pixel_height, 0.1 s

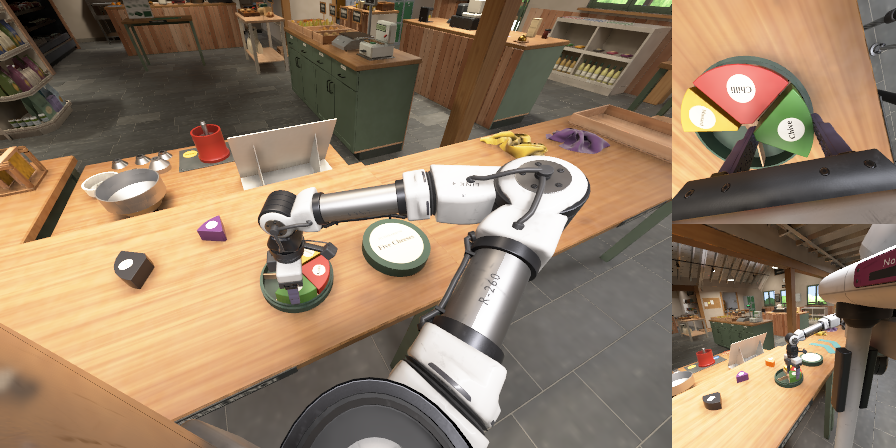R -98 520 319, -1 100 0, 14 0 -99, 72. Base. Head 21 45. Camera 575, 0 71 71, 100 0 0

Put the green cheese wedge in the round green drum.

R294284050500500500491 B500500500
